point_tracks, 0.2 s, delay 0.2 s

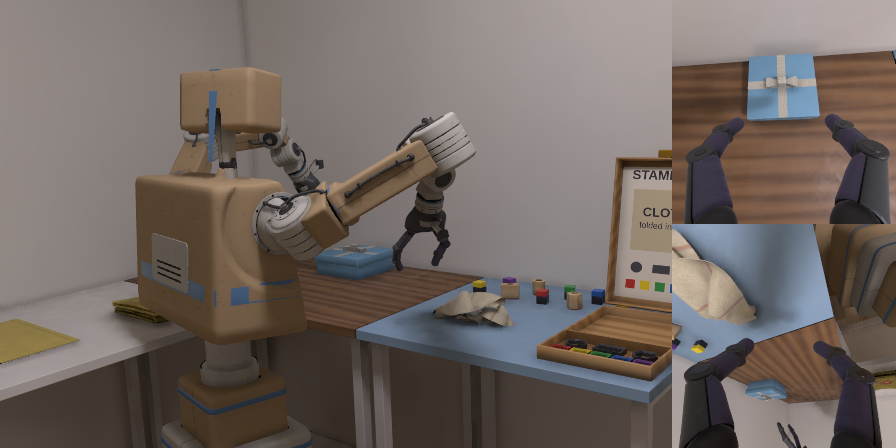R 184 87 1666, -9 84 54, -94 10 -32, 70, tips 0 -43 146, 0 43 147. L -31 -35 2182, 46 69 56, 73 7 -68, 96, tips 0 57 146, 0 -56 147. Base. Camera 521, -5 -99 -16
0: (425.3, 217.0, 1.601)
1: (434.9, 259.4, 1.680)
2: (398.6, 264.1, 1.651)
3: (0.000, -0.043, 0.146)
4: (0.000, 0.043, 0.147)
10: (304.8, 181.9, 2.115)
11: (338.7, 212.5, 2.143)
12: (310.6, 210.0, 2.222)
13: (0.000, 0.057, 0.146)
14: (0.000, -0.056, 0.147)
base: (0.000, 0.000, 0.000)

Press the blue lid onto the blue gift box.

done
